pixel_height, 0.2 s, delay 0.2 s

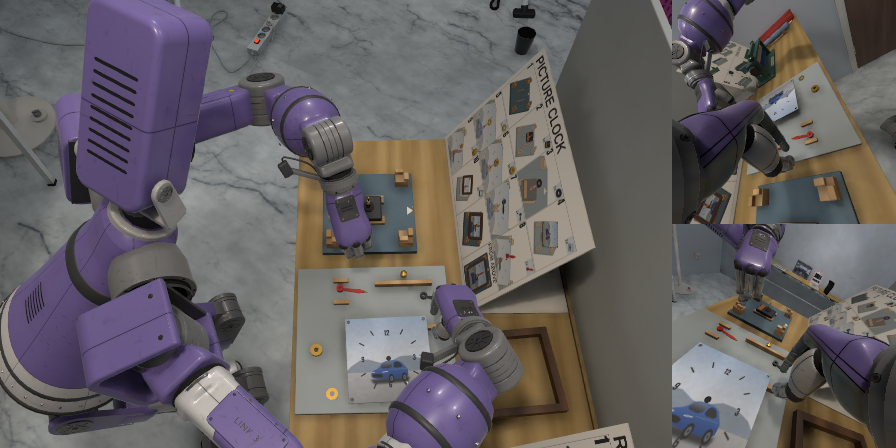R 140 964 364, -15 98 12, 0 -12 99, 10, tips 15 28 124, 15 62 125, 6 44 74, -10 40 66. L -10 955 506, 8 99 7, -29 -4 96, 2, tips 16 -32 123, 16 -55 123, 6 -44 73, -10 -40 65. Base. Camera 1043, -3 86 50, 100 4 0

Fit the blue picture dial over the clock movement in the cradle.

R440337058500496500498t500503500i500502500m500500499r500500499 L341298083502516496506t499502502i499492502m500500502r500500501 B500500500
